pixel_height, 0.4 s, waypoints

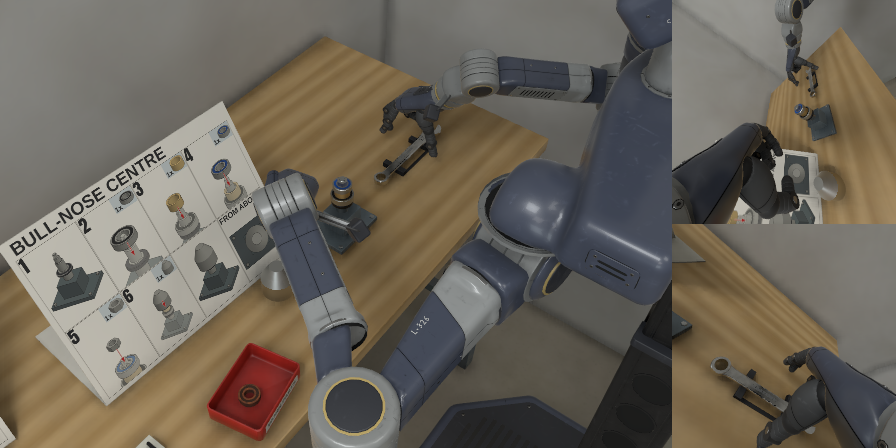R 146 1028 1147, -2 100 1, -79 -2 61, 96, tips 17 -11 124, 23 105 125, 6 100 126, -10 40 66, -21 39 60. L -70 895 801, -23 96 16, -24 11 -96, 18, tips 17 -24 106, 17 -70 108, 6 -44 75, -10 -40 66, -21 -39 59. Base. Camera 1077, 0 75 67, 100 0 0

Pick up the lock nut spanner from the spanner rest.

R408139046500500500491t497509500i501491501m500494500r500500500l500500499 L290223183500500500499t500500500i500499501m500500500r500500500l500500500 B500500500
